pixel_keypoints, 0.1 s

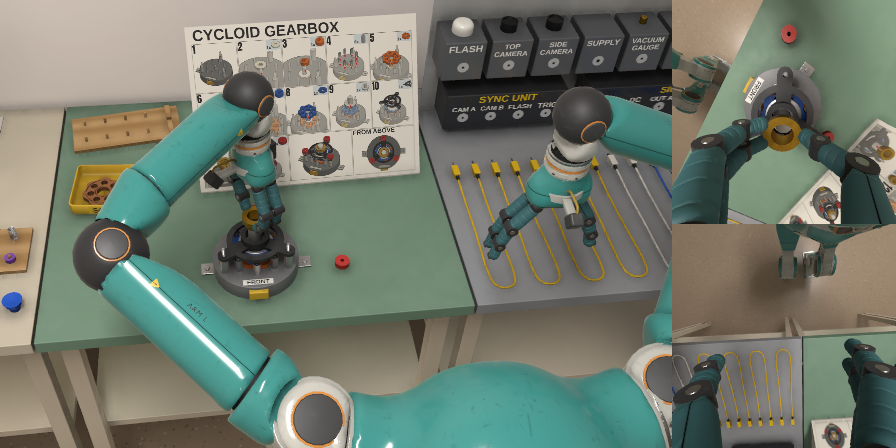R 301 26 1206, -4 69 72, -99 7 -12, 126, tips 0 -75 146, 12 74 147, -12 74 147. L -132 -18 1332, -4 69 73, -62 -58 52, 31, tips 0 24 145, 12 -24 147, -12 -24 146. Base. Camera 1081, 4 -69 -72

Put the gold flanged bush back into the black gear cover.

L415401501412473498424492504t500472488i500524492m500523492 B500500500
